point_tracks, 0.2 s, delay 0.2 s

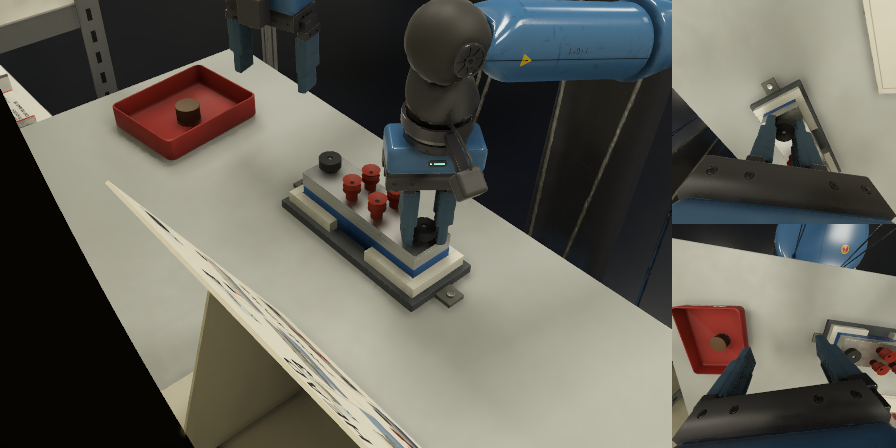R -77 -194 933, -1 74 67, 86 34 -38, 85. L 94 5 799, -1 74 67, -100 2 -4, 25. Base. Camera 608, 1 -74 -67
0: (268.6, -23.6, 0.852)
1: (239.8, 57.7, 0.952)
2: (309.1, 80.0, 0.913)
10: (434.2, 136.6, 0.718)
11: (401.8, 228.0, 0.798)
12: (443.4, 227.3, 0.800)
base: (0.000, 0.000, 0.000)

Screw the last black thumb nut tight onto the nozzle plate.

0: (268.5, -23.6, 0.852)
1: (239.8, 57.7, 0.952)
2: (309.1, 80.0, 0.913)
10: (435.7, 136.5, 0.719)
11: (414.1, 227.4, 0.799)
12: (432.6, 228.0, 0.799)
